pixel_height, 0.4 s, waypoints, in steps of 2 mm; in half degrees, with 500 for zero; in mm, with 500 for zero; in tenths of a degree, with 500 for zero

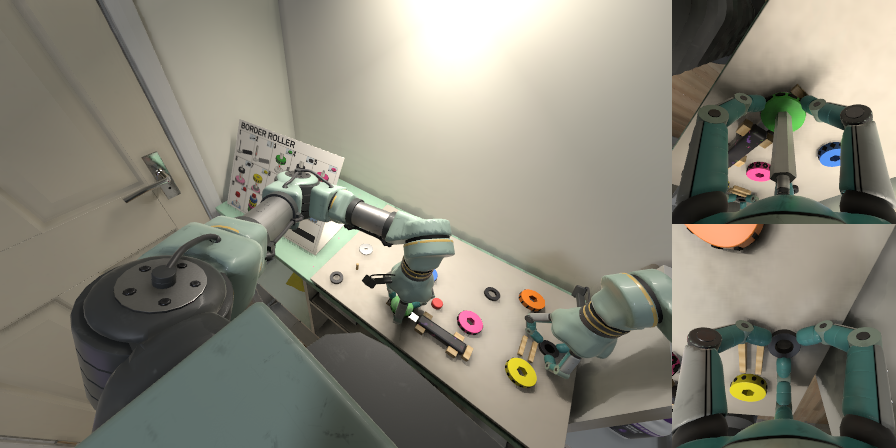R 461 590 182, 0 100 0, 51 0 -86, 31, tips 0 -24 131, 21 12 132, -21 12 132. L 156 566 277, 0 100 0, -56 0 83, 46, tips 0 30 146, 27 -16 146, -28 -16 146. Base. Camera 1440, 0 72 69, 100 0 0

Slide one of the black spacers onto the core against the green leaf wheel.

R544341440500501500485t500504498i494498498m506498498 L404296455500493500504t500502500i502499500m497499500 B500500500
